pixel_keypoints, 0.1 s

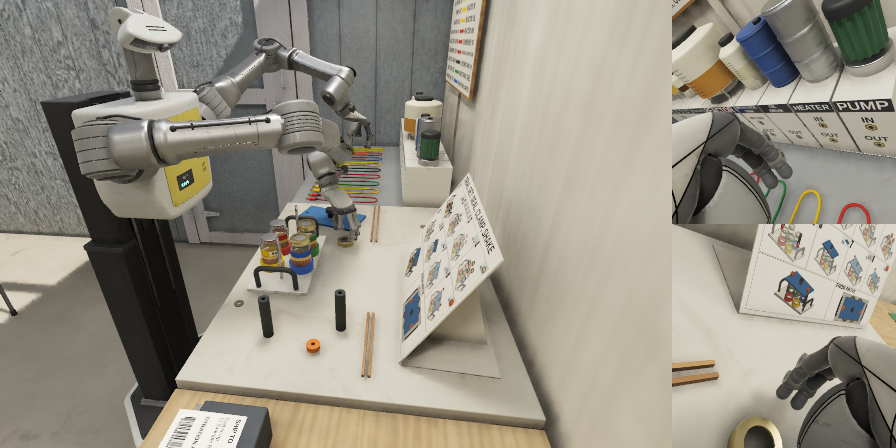R 28 23 1128, 2 89 45, 53 37 -76, 69, tips 12 9 134, 26 94 135, 7 93 135, -11 44 71. L 91 -296 1377, 2 89 45, -76 31 -57, 61, tips 12 -12 134, 25 -89 135, 7 -90 135, -11 -43 71. Base. Camera 583, -2 -89 -46

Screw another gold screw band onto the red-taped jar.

R508456506501501503516517510t500500500i500500500m500499500r500500499 L523335499515386499530380499t500500500i500500500m500500500r500500499 B500500500
